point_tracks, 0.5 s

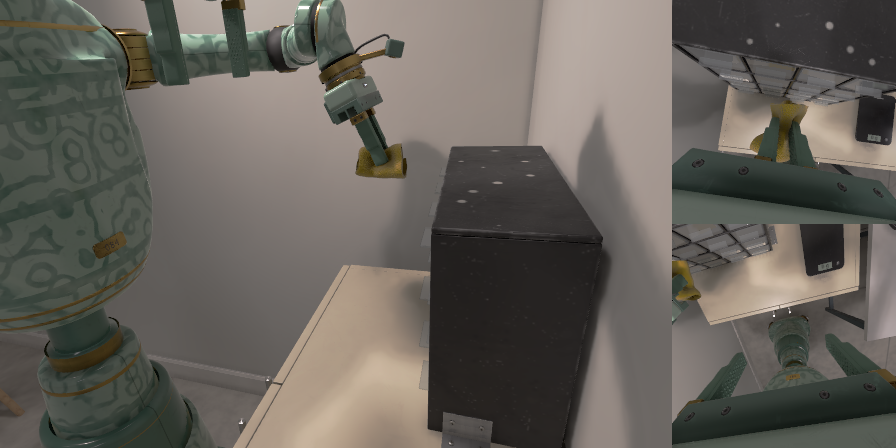R -137 -171 437, 7 92 38, -31 39 -87, 110. L 73 -110 631, 46 87 20, -36 39 -85, 15. Camera 474, -8 -92 -38
0: (187.2, -61.9, 0.391)
1: (241.1, 65.7, 0.493)
2: (171.8, 71.5, 0.380)
10: (346.8, 83.5, 0.607)
11: (377.6, 156.8, 0.616)
12: (383.4, 151.6, 0.646)

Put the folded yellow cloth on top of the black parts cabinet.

0: (187.4, -61.9, 0.390)
1: (241.3, 65.7, 0.493)
2: (172.0, 71.7, 0.380)
10: (411.9, 44.3, 0.571)
11: (443.9, 122.5, 0.584)
12: (446.1, 119.4, 0.607)
